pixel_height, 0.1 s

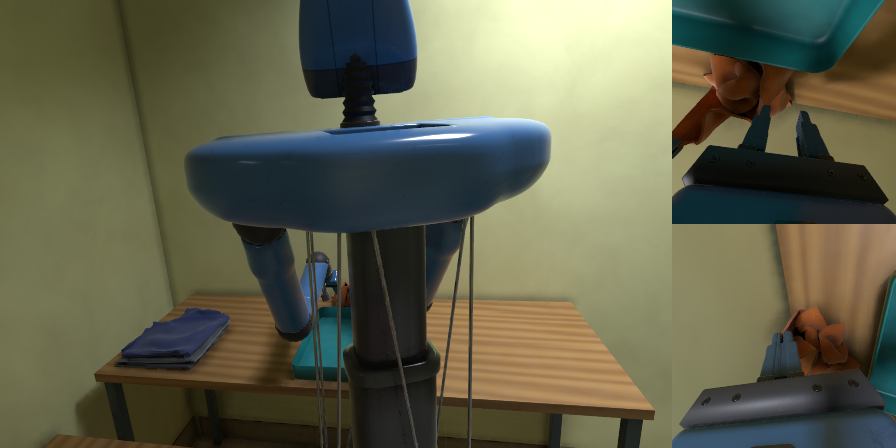R 113 590 1504, 10 82 56, -17 57 -81, 3. L -65 642 1470, 13 74 66, -98 0 19, 38. Base. Camera 746, -2 25 97, 100 7 0

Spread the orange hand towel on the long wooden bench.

R374264179510500498497 L330289103 B500500500
